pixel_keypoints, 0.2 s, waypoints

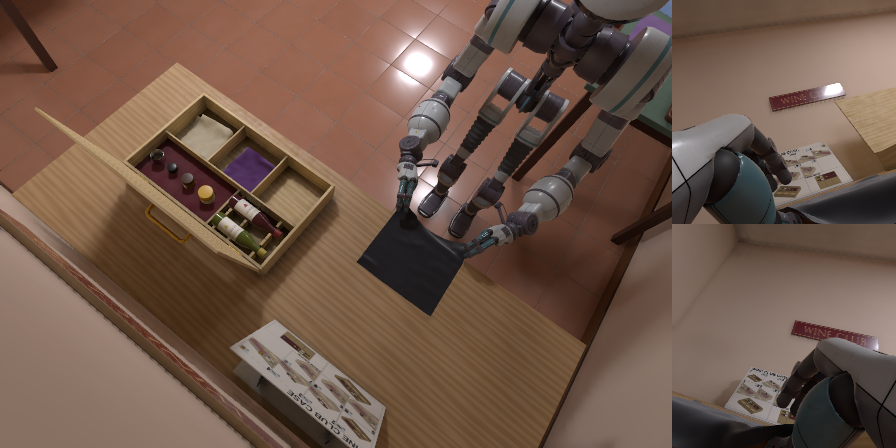R 239 -57 1529, -17 98 2, -21 -1 -98, 37, tips 22 29 153, 30 86 154, 6 87 154. L 440 89 1484, -85 50 17, 21 2 98, 35, tips 21 -30 153, 30 -85 154, 6 -87 154. Base. Camera 2197, 8 -40 -91

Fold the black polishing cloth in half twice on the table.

R573424500567475496566473503t500501500i501500500m499500500 Lt500500500i500500500m500500500 B500500500
